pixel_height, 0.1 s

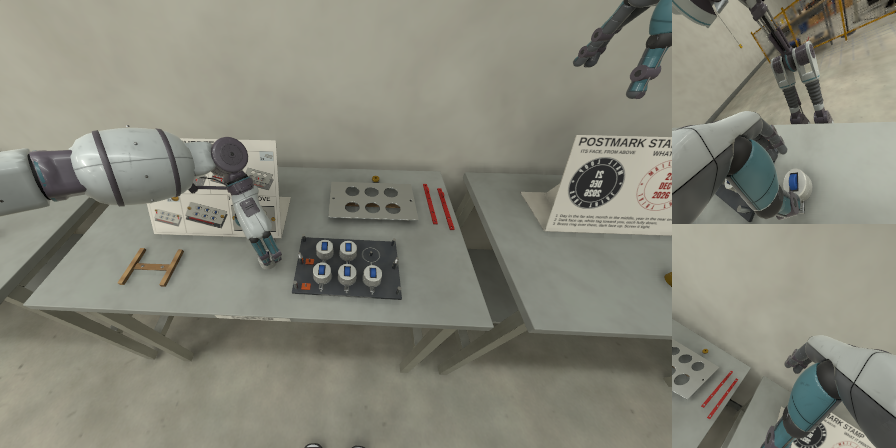R 492 171 503, 0 100 0, 4 0 100, 119, tips 21 -14 152, 30 130 154, 6 130 155. L -206 578 399, 0 100 0, -61 0 79, 68, tips 22 -14 153, 30 -102 155, 6 -102 155. Base. Head 3 50. Camera 662, 0 77 64, 100 0 0

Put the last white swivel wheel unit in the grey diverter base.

R609070491t500500500 L263251059500500500496t500497500i500502500m500502500 B500500500
